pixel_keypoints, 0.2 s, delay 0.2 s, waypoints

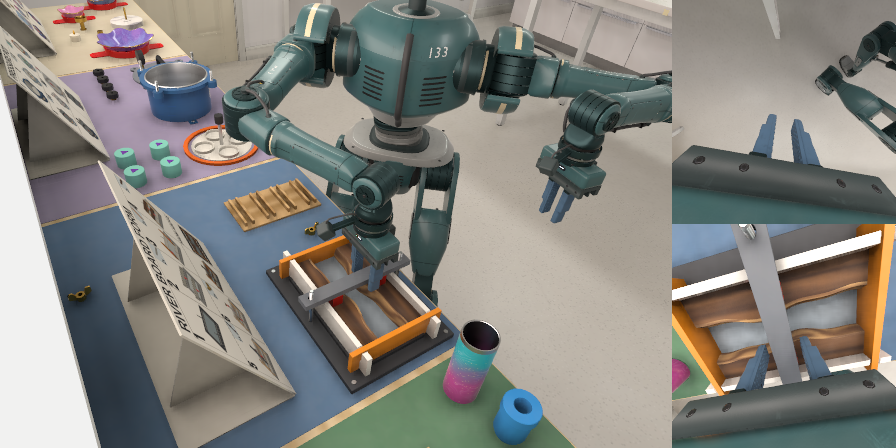R 56 97 914, -4 76 65, -53 -57 63, 44. L 417 -24 933, -5 76 64, -38 -61 69, 22. Base. Camera 733, 5 -76 -65

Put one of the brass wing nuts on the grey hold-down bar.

R532481488535570491518542487 L737401500706470500721489500 B500500500
